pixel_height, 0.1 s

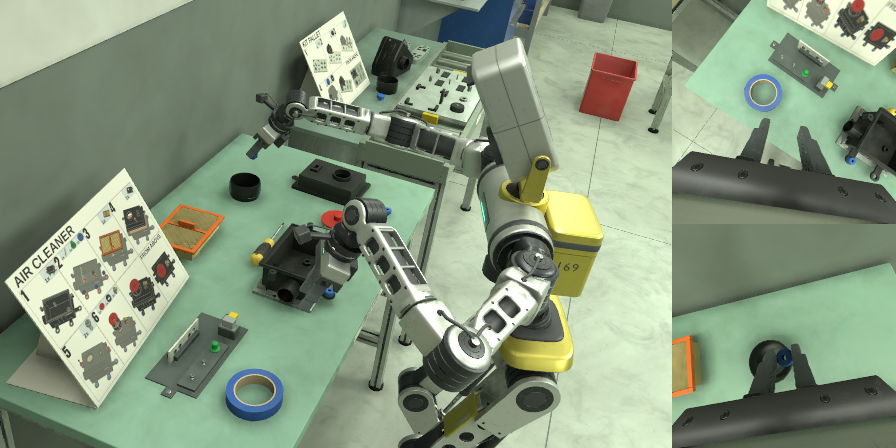R -123 953 1732, -52 83 20, 36 0 93, 21. L 41 854 1016, -40 91 0, -1 0 100, 39. Base. Camera 1075, 6 56 83, 99 -11 0

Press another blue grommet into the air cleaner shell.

R253150123500500500490 L306295221500500500500 B475501437
